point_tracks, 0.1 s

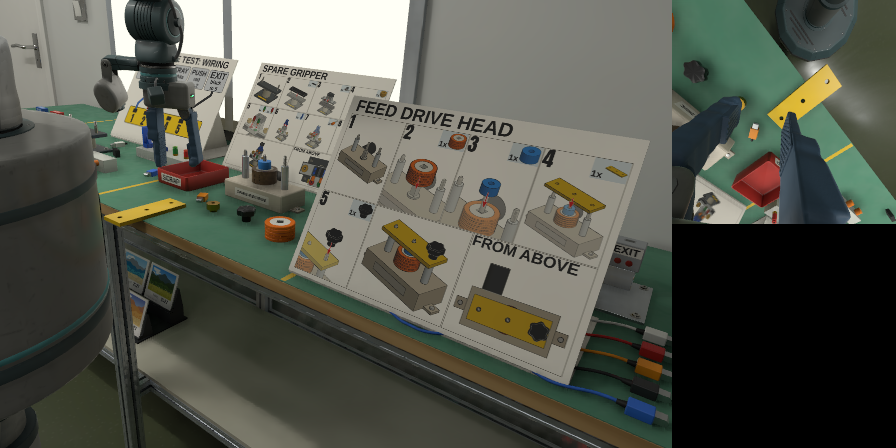R -332 -124 948, -7 93 37, -100 -8 2, 52. Base. Camera 364, 6 -93 -37
0: (159.1, 94.9, 0.904)
1: (181.6, 160.0, 0.948)
2: (144.7, 157.0, 0.949)
base: (0.000, 0.000, 0.000)

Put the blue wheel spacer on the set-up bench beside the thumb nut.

0: (170.5, 89.6, 0.908)
1: (193.4, 154.0, 0.955)
2: (155.1, 152.4, 0.949)
